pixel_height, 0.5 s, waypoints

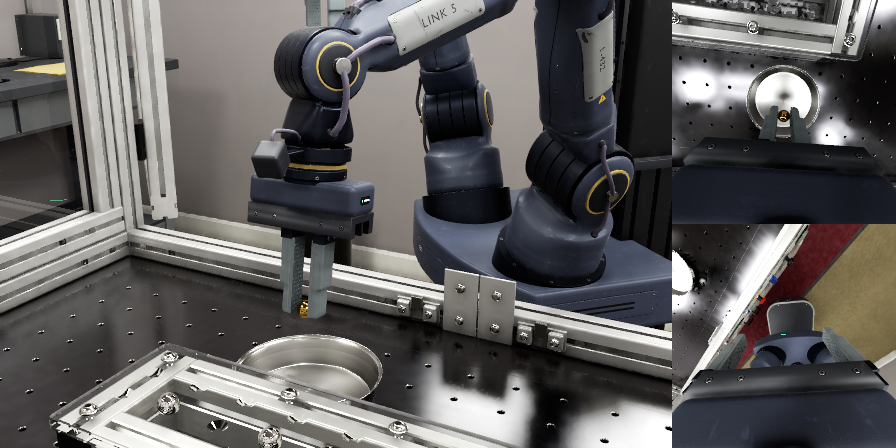R -18 83 1072, 0 100 0, -27 0 96, 110. L -34 314 668, -8 99 -15, -88 0 48, 17. Camera 432, 0 33 94, 100 1 0

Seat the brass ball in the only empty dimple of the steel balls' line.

R323020349500500500500 L278308135496500502497
